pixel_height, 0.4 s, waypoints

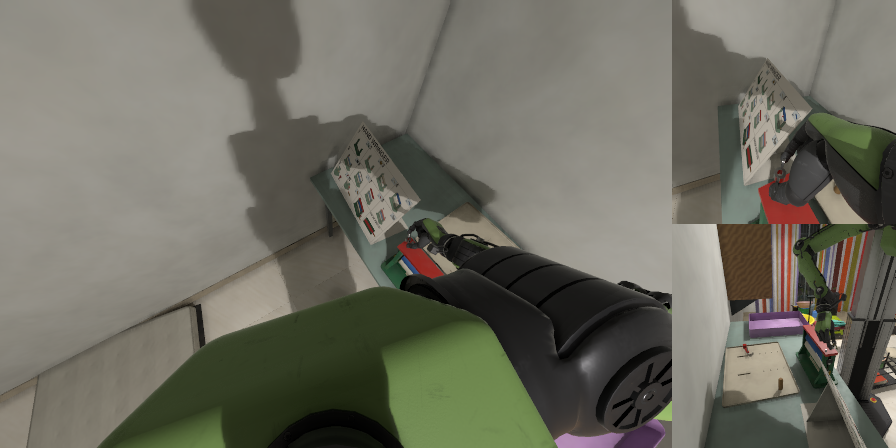R 241 673 278, -41 91 7, 18 1 98, 20, tips 15 22 124, 15 70 125, 6 45 63, -10 42 56. Base. Camera 909, 0 90 44, 100 0 0

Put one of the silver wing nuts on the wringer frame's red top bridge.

R410237237500500500485t502518496i502483496m500500500r500499500 B514500463
